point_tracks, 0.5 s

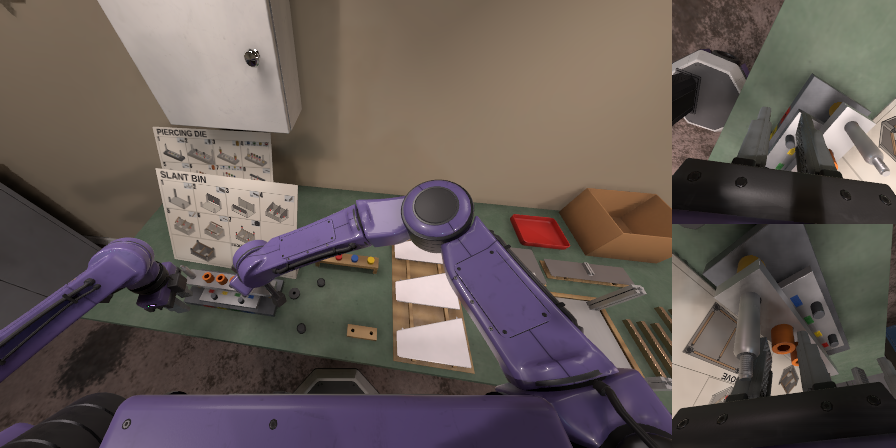R -243 156 621, -42 37 83, -47 69 -55, 30. L -395 200 587, 0 62 78, -21 -77 61, 30. Base. Head 0 52. Camera 675, 0 -62 -79
0: (251.7, 271.2, 0.522)
1: (252.7, 272.3, 0.635)
2: (240.2, 287.3, 0.607)
10: (153.3, 280.7, 0.492)
11: (184.5, 291.1, 0.602)
12: (180.7, 309.7, 0.572)
base: (0.000, 0.000, 0.000)
head: (0.001, 0.906)

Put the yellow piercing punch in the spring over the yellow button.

0: (255.6, 258.1, 0.476)
1: (255.9, 261.8, 0.589)
2: (242.6, 277.6, 0.561)
10: (171.9, 272.4, 0.489)
11: (200.0, 283.4, 0.599)
12: (196.7, 303.7, 0.566)
